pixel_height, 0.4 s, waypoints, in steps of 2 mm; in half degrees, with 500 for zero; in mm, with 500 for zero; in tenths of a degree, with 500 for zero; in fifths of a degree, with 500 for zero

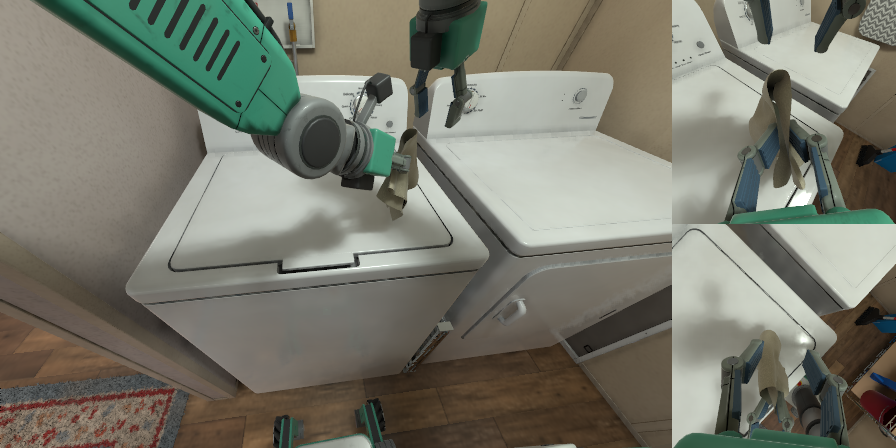R 169 131 401, 27 94 21, 62 0 -79, 48. L 107 198 347, 67 49 56, 73 -29 -62, 3. Base. Head -8 44. Camera 1300, 0 70 72, 100 0 0

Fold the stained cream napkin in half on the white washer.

R440104590501500500500 L388164554491496525497 E499500
